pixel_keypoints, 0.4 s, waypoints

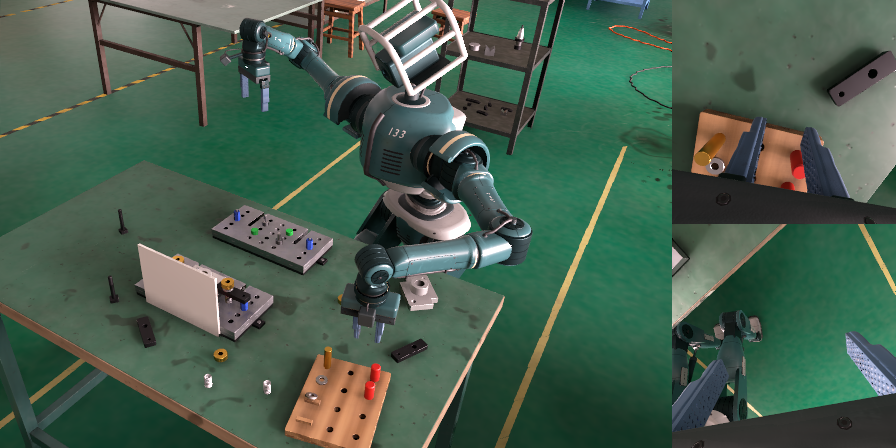R -244 -372 1835, -5 83 56, -57 -49 66, 110. L 67 231 1288, -2 74 67, 97 19 -18, 34. Base. Camera 1003, 5 -83 -56

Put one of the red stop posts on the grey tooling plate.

R417256500 L546633479553704468528692472
